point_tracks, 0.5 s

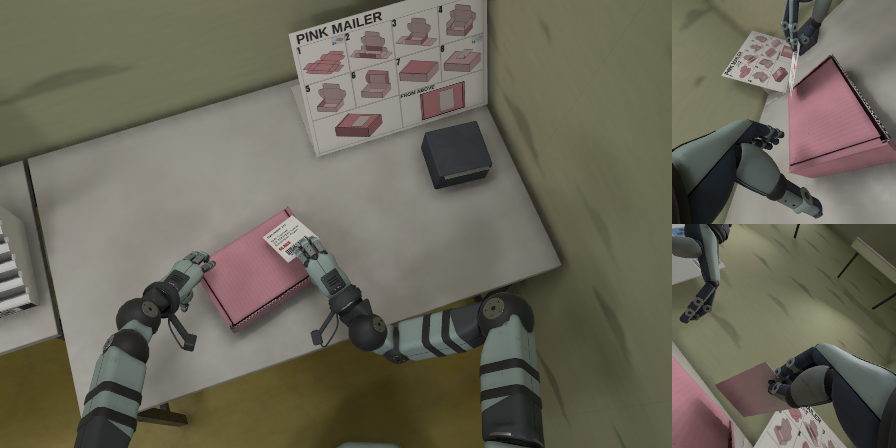R -67 48 1237, -48 -54 69, -31 -63 -71, 0, tips 14 35 104, 20 41 105, 4 43 105, -11 42 102. L -267 118 1251, 0 23 97, -45 87 -20, 81, tips 12 10 103, 18 -89 104, 3 -89 105, -11 -90 102. Base. Camera 2143, 0 -33 -95
0: (329.8, 286.6, 1.154)
1: (301.8, 251.1, 1.244)
2: (298.2, 244.8, 1.230)
3: (0.014, 0.035, 0.104)
4: (0.020, 0.041, 0.105)
5: (0.004, 0.043, 0.105)
6: (-0.011, 0.042, 0.102)
10: (181.9, 274.7, 1.134)
11: (183.2, 307.3, 1.241)
12: (209.2, 261.0, 1.261)
13: (0.012, 0.010, 0.103)
14: (0.018, -0.089, 0.104)
15: (0.003, -0.089, 0.105)
16: (-0.011, -0.090, 0.102)
base: (0.000, 0.000, 0.000)

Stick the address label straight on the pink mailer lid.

0: (302.9, 306.4, 1.162)
1: (275.1, 269.0, 1.249)
2: (271.1, 263.3, 1.234)
3: (0.012, 0.048, 0.098)
4: (0.017, 0.032, 0.100)
5: (0.004, 0.041, 0.104)
6: (-0.010, 0.039, 0.101)
10: (186.3, 267.2, 1.137)
11: (184.6, 303.2, 1.239)
12: (210.8, 257.4, 1.265)
